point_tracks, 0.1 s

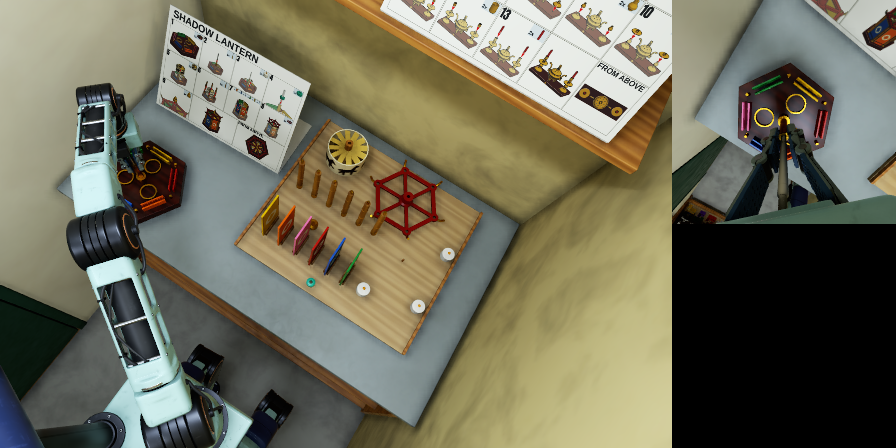R -516 -153 1272, -12 34 93, 94 -28 22, 14. Base. Camera 1321, 12 -33 -93
0: (119.6, 139.7, 1.160)
1: (126.1, 164.9, 1.268)
2: (139.8, 161.6, 1.276)
base: (0.000, 0.000, 0.000)

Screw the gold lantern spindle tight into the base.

0: (119.6, 139.4, 1.161)
1: (129.1, 161.9, 1.272)
2: (137.0, 163.4, 1.273)
